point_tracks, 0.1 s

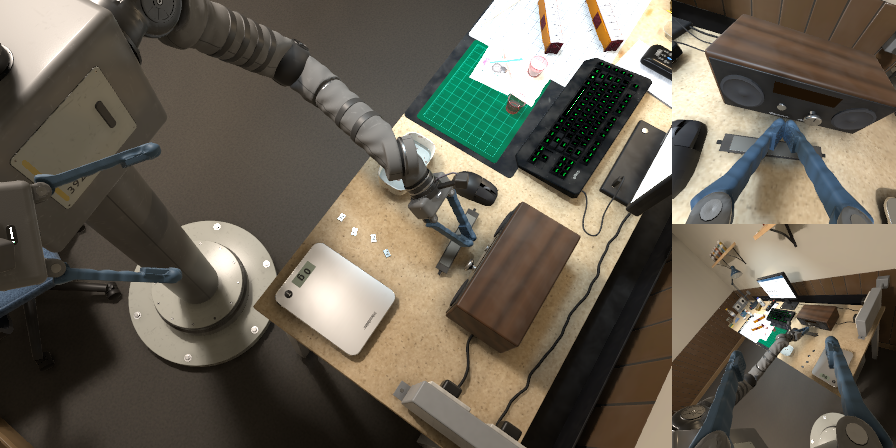R -198 -11 560, 82 -16 55, 15 99 6, 124. L 288 34 1103, 64 66 38, -55 75 -38, 0. Camera 1092, 1 -36 -93
0: (33.9, 231.1, 0.495)
1: (146.5, 149.0, 0.556)
2: (168.6, 276.5, 0.565)
10: (434.9, 201.1, 1.057)
11: (463.8, 241.8, 1.099)
12: (467.9, 234.9, 1.107)

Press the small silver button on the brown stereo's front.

0: (33.9, 231.3, 0.495)
1: (146.5, 149.1, 0.556)
2: (168.5, 276.6, 0.565)
10: (444.1, 201.8, 1.066)
11: (473.2, 241.6, 1.108)
12: (477.7, 234.7, 1.114)
